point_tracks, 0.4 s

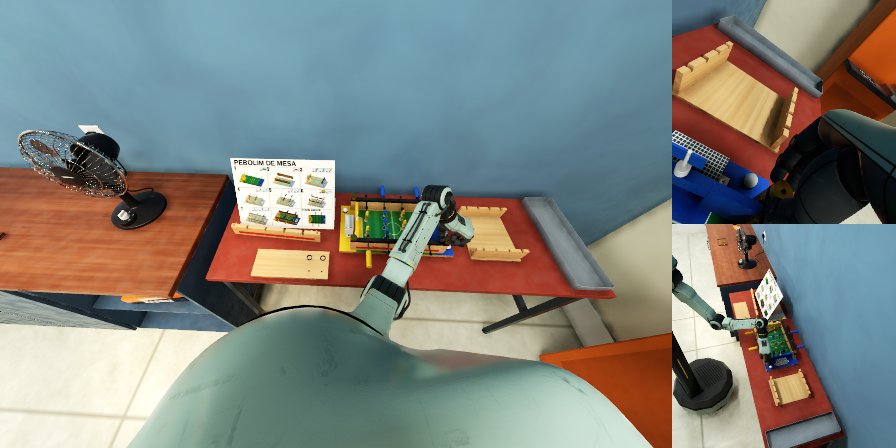R 427 58 855, 1 59 80, 98 15 -11, 17, tips 21 39 148, 30 74 150, 8 76 150, -13 49 77. Base. Head -23 54. Camera 831, 0 -59 -80
0: (461.0, 219.1, 0.758)
1: (441.9, 237.5, 0.857)
2: (452.1, 239.0, 0.852)
3: (0.021, 0.039, 0.148)
4: (0.030, 0.074, 0.150)
5: (0.008, 0.076, 0.150)
6: (-0.013, 0.049, 0.077)
base: (0.000, 0.000, 0.000)
head: (-0.394, 0.935)

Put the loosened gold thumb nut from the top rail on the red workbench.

0: (461.6, 219.6, 0.757)
1: (445.1, 239.6, 0.851)
2: (449.6, 237.7, 0.856)
3: (0.020, 0.053, 0.144)
4: (0.029, 0.067, 0.148)
5: (0.008, 0.067, 0.147)
6: (-0.013, 0.049, 0.071)
